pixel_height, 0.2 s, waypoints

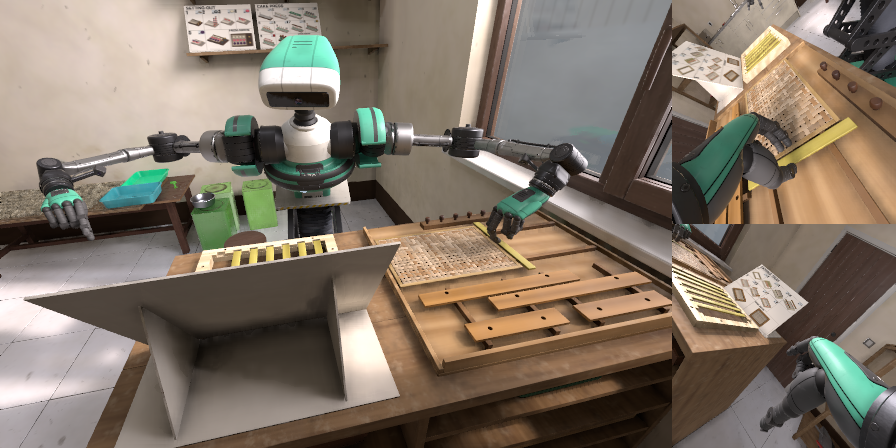R -632 364 638, 33 88 -36, 60 -48 -64, 72, tips 15 -12 123, 15 105 124, 6 44 74, -10 40 66, -21 39 60. L 414 428 663, 0 100 0, 98 0 19, 25, tips 15 -27 124, 24 -67 125, 6 -67 126, -10 -40 66, -21 -39 59. Base. Camera 476, -2 49 87, 100 4 0

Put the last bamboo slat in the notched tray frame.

R087233112500500500499t500500500i500500501m500500500r500500500l501500500 L503235045500501500503t500502500i500497500m500497500r500500500l500500500 B500500500
